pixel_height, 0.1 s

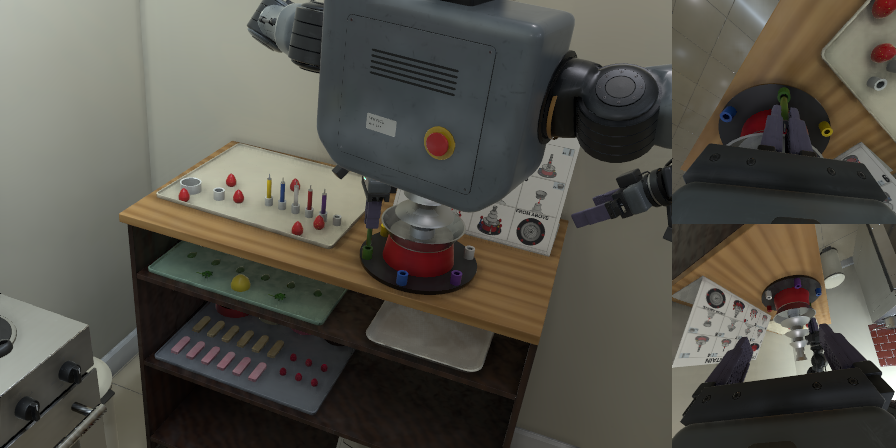R 542 591 1178, -58 64 50, -65 0 -76, 94. L 136 751 1371, 0 100 0, -11 0 99, 11. Base. Camera 861, 4 49 87, 100 -7 0

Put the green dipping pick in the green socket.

L370222105500500500490 B500500500
